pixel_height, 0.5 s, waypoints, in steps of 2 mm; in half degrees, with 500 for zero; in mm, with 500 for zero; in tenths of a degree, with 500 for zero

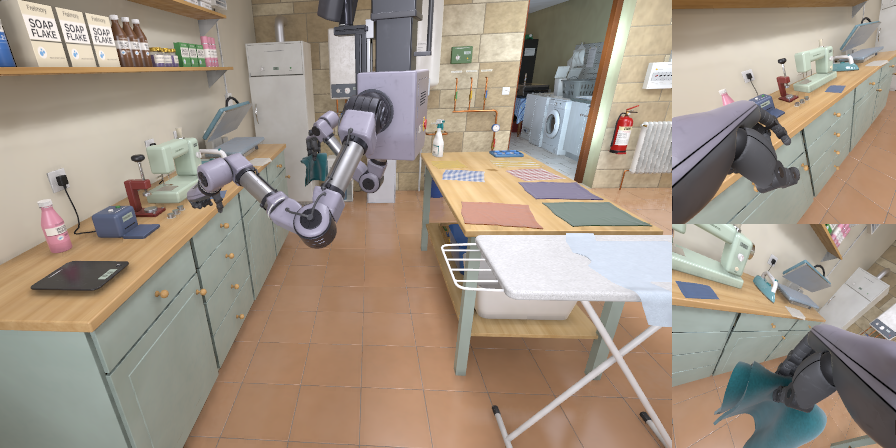R -132 384 1741, -13 98 11, -52 -17 84, 8, tips 11 28 125, 21 50 126, 5 52 127, -11 48 122, -28 49 109. L -411 396 1117, 4 89 46, 85 21 -48, 20, tips 15 -22 124, 23 -71 125, 5 -44 75, -11 -40 66, -27 -38 60. Base. Camera 1459, -2 39 92, 100 4 0

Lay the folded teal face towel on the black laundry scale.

R311156537500499500492t507534487i498482492m500490493r500496498l500501500 L213206531500500500499t500500499i500501499m500499500r500499500l500500500 B604623681
